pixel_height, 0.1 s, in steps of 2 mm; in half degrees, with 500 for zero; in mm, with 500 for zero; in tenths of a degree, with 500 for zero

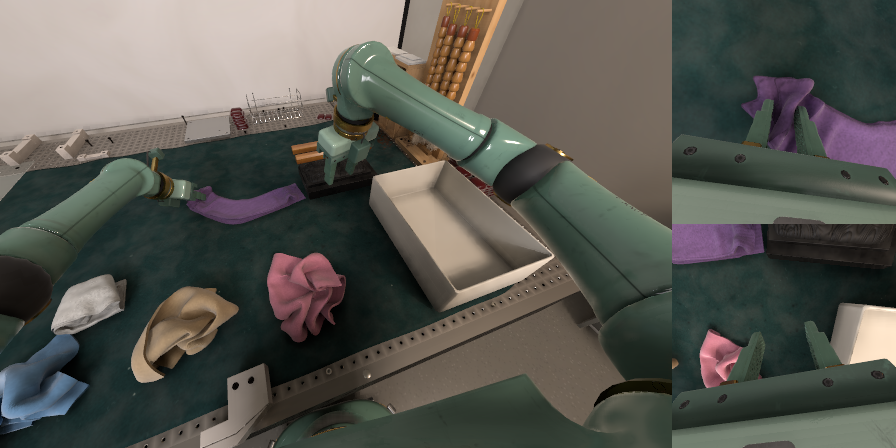R 8 314 417, -15 97 19, 79 0 62, 50. L -429 470 508, 8 80 59, 99 -2 -11, 27. Base. Camera 1290, 0 76 65, 100 0 0

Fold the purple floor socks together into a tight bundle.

R339172488 L196196409499500500493 B500500500
